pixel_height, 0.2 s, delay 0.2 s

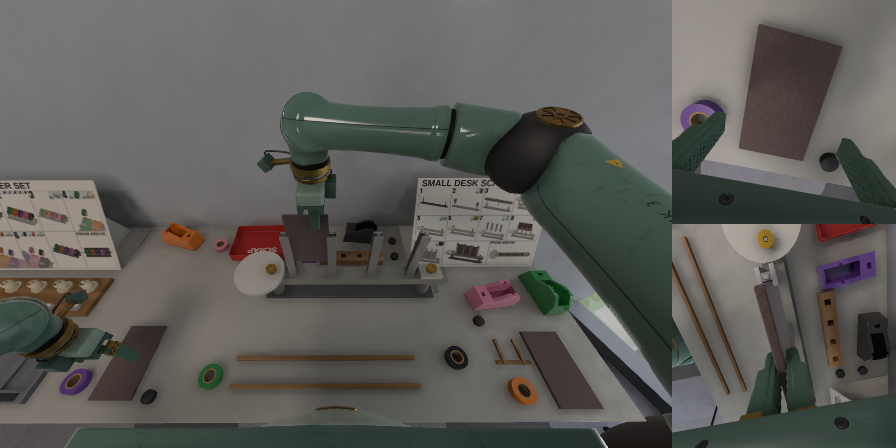R -45 354 338, -1 100 -1, 0 1 100, 7. L -529 586 129, 1 100 0, 100 -1 1, 110. Base. Head 0 47. Camera 670, 0 73 68, 100 0 0

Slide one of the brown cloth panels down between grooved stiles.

R316238255500500500493 L105355084
